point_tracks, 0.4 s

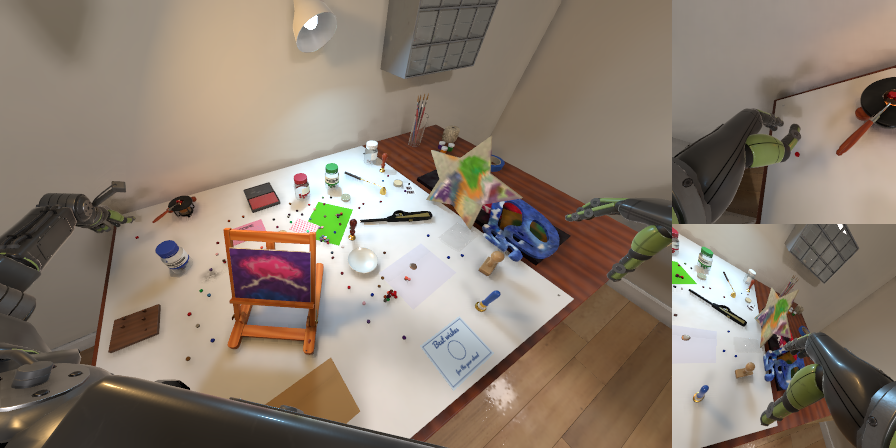R 468 35 405, 1 53 85, -1 -85 53, 96, tips 15 -12 123, 21 106 124, 4 106 125, -13 107 122, -28 104 102. L -668 20 715, 8 59 81, 79 46 -41, 26, tips 49 -65 106, 21 -105 124, 4 -106 125, -10 -38 59, -21 -37 54. Base. Head 10 48. Camera 592, 0 -67 -74
0: (679.7, 202.1, 0.303)
1: (615.2, 273.5, 0.375)
2: (575.1, 215.7, 0.436)
3: (0.015, -0.012, 0.123)
4: (0.021, 0.106, 0.124)
5: (0.004, 0.106, 0.125)
6: (-0.013, 0.107, 0.122)
7: (-0.028, 0.104, 0.102)
10: (89.6, 204.7, 0.619)
11: (128.7, 232.7, 0.706)
12: (122.9, 225.9, 0.725)
13: (0.049, -0.065, 0.106)
14: (0.021, -0.105, 0.124)
15: (0.004, -0.106, 0.125)
16: (-0.010, -0.038, 0.059)
17: (-0.021, -0.037, 0.054)
base: (0.000, 0.000, 0.000)
head: (0.173, 0.837)

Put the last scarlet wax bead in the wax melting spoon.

0: (679.7, 202.1, 0.303)
1: (615.3, 273.5, 0.374)
2: (575.0, 215.8, 0.436)
10: (90.6, 205.5, 0.621)
11: (129.4, 233.2, 0.708)
12: (123.6, 226.4, 0.727)
13: (0.019, -0.018, 0.110)
14: (0.015, -0.088, 0.122)
15: (0.006, -0.044, 0.074)
16: (-0.010, -0.040, 0.066)
17: (-0.021, -0.039, 0.060)
head: (0.172, 0.837)
